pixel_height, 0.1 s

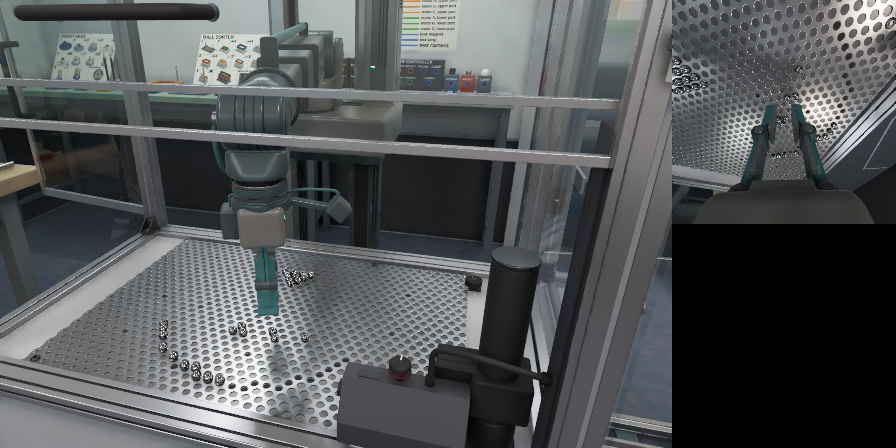R -88 325 522, 0 100 1, 11 1 -99, 19. Camera 382, 0 39 92, 100 0 0

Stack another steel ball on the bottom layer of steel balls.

R243321058499501501500
